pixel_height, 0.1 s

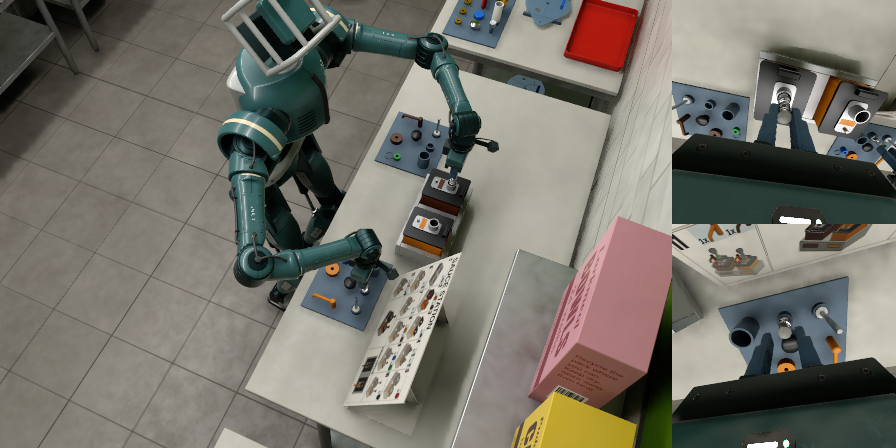R 56 1592 768, 0 100 0, -41 0 -91, 32. L 317 1467 1049, 0 100 -1, -41 0 -91, 17. Base. Camera 1679, -1 86 51, 100 2 0

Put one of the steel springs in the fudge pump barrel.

R364279084 L454171205500500500483
